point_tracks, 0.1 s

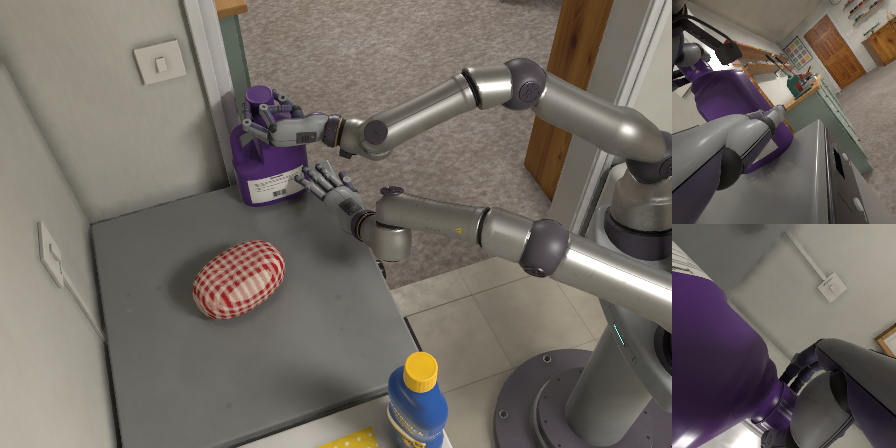R -152 -242 1358, -63 -68 37, -77 52 -37, 50, tips 16 16 137, 25 83 138, 5 82 138, -11 28 71. L -1 -22 1504, -26 25 93, 55 83 -8, 34, tips 61 -114 82, 33 -159 105, 5 -170 111, -22 -160 106. Camera 2013, -5 -63 -78
0: (296.2, 141.3, 1.314)
1: (274.1, 95.6, 1.371)
2: (245.7, 111.3, 1.346)
3: (0.016, 0.016, 0.137)
4: (0.025, 0.083, 0.138)
5: (0.005, 0.082, 0.138)
6: (-0.011, 0.028, 0.071)
10: (349.5, 197.9, 1.392)
11: (341.2, 223.3, 1.502)
12: (328.1, 203.3, 1.506)
13: (0.061, -0.114, 0.082)
14: (0.033, -0.159, 0.105)
15: (0.005, -0.170, 0.111)
16: (-0.022, -0.160, 0.106)

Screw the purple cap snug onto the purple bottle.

0: (296.0, 140.6, 1.313)
1: (270.9, 96.6, 1.367)
2: (248.6, 108.8, 1.347)
3: (0.021, 0.060, 0.124)
4: (0.023, 0.059, 0.132)
5: (0.005, 0.059, 0.129)
10: (349.4, 197.9, 1.392)
11: (341.5, 223.7, 1.502)
12: (328.1, 203.4, 1.507)
14: (0.034, -0.159, 0.105)
15: (0.005, -0.171, 0.111)
16: (-0.022, -0.160, 0.105)
